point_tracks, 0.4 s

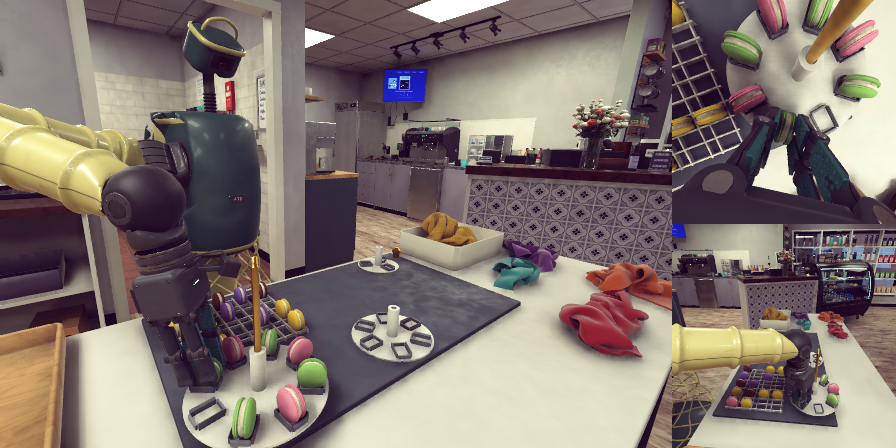R -187 192 445, 18 95 24, 0 25 -97, 21. Camera 1180, 2 -97 -24
0: (173.3, 283.4, 0.416)
1: (205.5, 352.7, 0.465)
2: (193.4, 372.5, 0.426)

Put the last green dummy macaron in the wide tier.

0: (173.4, 283.0, 0.417)
1: (207.4, 349.2, 0.472)
2: (191.1, 375.9, 0.419)
